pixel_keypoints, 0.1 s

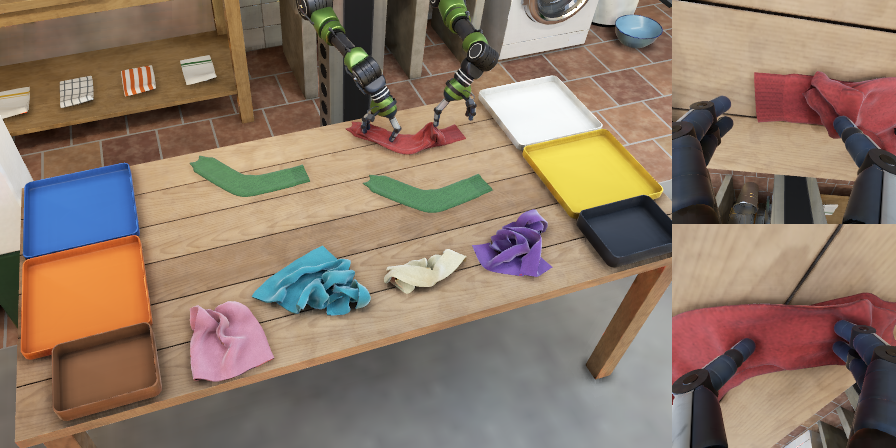R 155 -305 2123, -1 67 74, -84 -40 35, 80, tips 0 -39 145, 12 58 147, -12 59 146. L 389 -351 2084, 1 67 75, -94 25 -21, 105, tips 0 61 145, 12 -61 147, -12 -61 147. Base. Camera 1393, 0 -67 -74

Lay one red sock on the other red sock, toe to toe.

R547321499556371500533357498t500502500i500499500m500498500 L621297501598348500634335501t500500500i500501500m500500500 B500500500
